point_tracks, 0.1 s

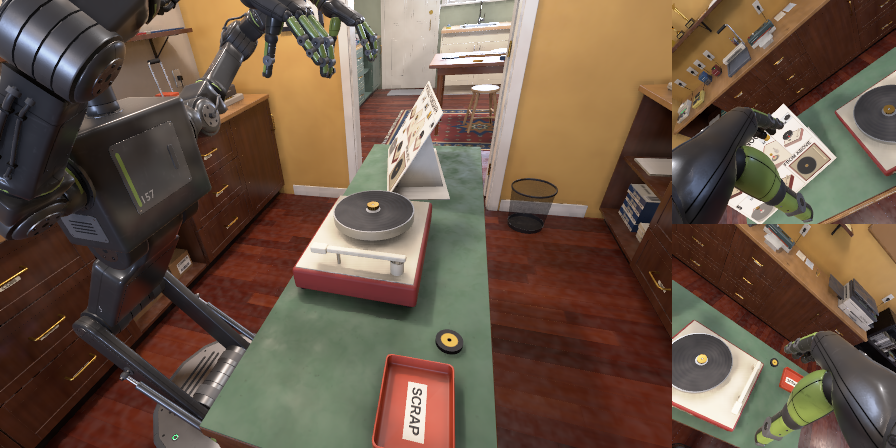R -66 -265 576, 9 83 55, 94 11 -32, 96, tips 15 -12 123, 21 106 124, 4 106 125, -13 107 122, -28 104 102. L 36 -439 887, 9 85 52, -94 -11 33, 96, tips 15 12 123, 21 -106 124, 4 -106 125, -13 -107 122, -28 -104 102. Base. Camera 1377, -9 -83 -55
0: (284.2, -17.3, 0.511)
1: (266.6, 69.7, 0.595)
2: (328.0, 67.0, 0.558)
3: (0.015, -0.012, 0.123)
4: (0.021, 0.106, 0.124)
5: (0.004, 0.106, 0.125)
6: (-0.013, 0.107, 0.122)
7: (-0.028, 0.104, 0.102)
10: (345.4, 2.3, 0.825)
11: (328.1, 57.7, 0.907)
12: (370.0, 55.2, 0.868)
13: (0.015, 0.012, 0.123)
14: (0.021, -0.106, 0.124)
15: (0.004, -0.106, 0.125)
16: (-0.013, -0.107, 0.122)
17: (-0.028, -0.104, 0.102)
base: (0.000, 0.000, 0.000)

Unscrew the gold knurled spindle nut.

0: (284.3, -17.2, 0.510)
1: (266.7, 69.8, 0.594)
2: (328.2, 67.1, 0.557)
10: (346.7, 10.9, 0.855)
11: (329.5, 64.0, 0.933)
12: (369.8, 61.9, 0.892)
